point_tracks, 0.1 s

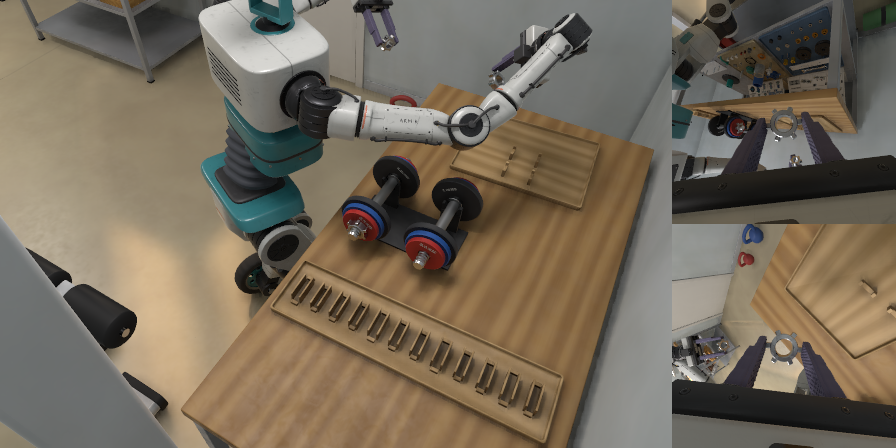R 420 -371 1337, -31 13 94, -4 99 -15, 55. L 162 -583 1649, 32 94 -13, 83 -22 52, 55. Base. Camera 988, -1 -65 -76
0: (528.0, 59.6, 1.224)
1: (497.2, 65.7, 1.342)
2: (497.4, 93.4, 1.331)
10: (373.1, 6.9, 1.664)
11: (394.7, 39.8, 1.668)
12: (376.3, 40.6, 1.629)
base: (0.000, 0.000, 0.000)

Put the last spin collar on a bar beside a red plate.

0: (528.2, 59.7, 1.223)
1: (497.4, 67.6, 1.341)
2: (497.6, 91.5, 1.331)
10: (373.1, 6.9, 1.663)
11: (393.6, 39.8, 1.665)
12: (377.6, 40.5, 1.631)
base: (0.000, 0.000, -0.044)
